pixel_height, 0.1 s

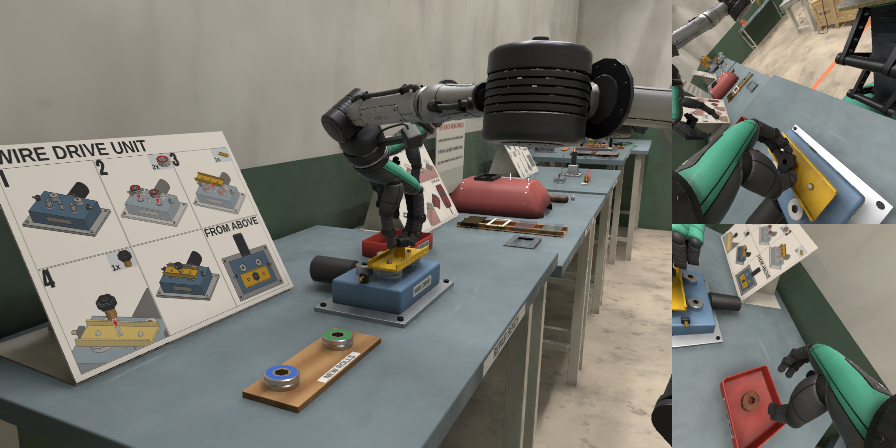R 125 181 1217, 0 100 0, -98 0 -20, 46, tips 15 16 125, 24 78 126, 6 77 126, -10 41 66, -21 39 59. L 102 216 923, -1 100 1, -72 0 -70, 23, tips 16 -27 124, 24 -65 126, 5 -65 125, -10 -42 56, -22 -42 51. Base. Camera 319, 0 20 98, 100 0 0

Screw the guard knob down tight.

R395188139500500500501t500500500i500500500r500500500l500500499 L400238102499559499485t502476492i497516495m501512496r500500500l501501501 B500500500
